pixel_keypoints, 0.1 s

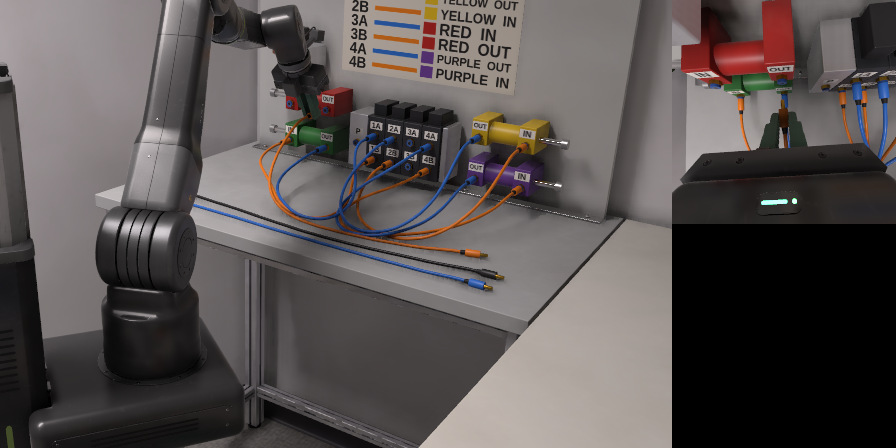R -55 -247 1791, 22 67 71, 85 22 -47, 12. Base. Camera 565, 4 -93 -36

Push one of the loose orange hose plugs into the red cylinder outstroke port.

R463265505473330503481331506 B500500500
